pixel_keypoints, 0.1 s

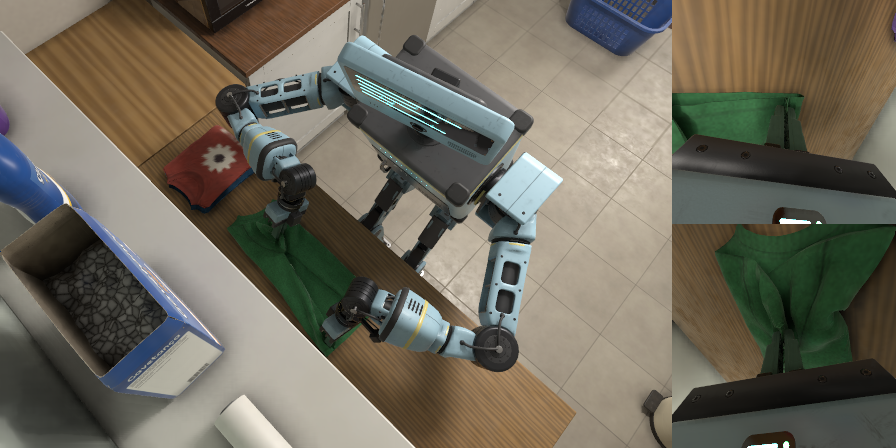R -162 23 1270, -32 64 70, 69 -35 64, 4. L -12 300 1183, -33 64 69, -69 33 -64, 3. Base. Camera 2134, 2 -39 -92

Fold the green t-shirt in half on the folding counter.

R455467509442511509446509505 L511634505493672505496667501 B500500500
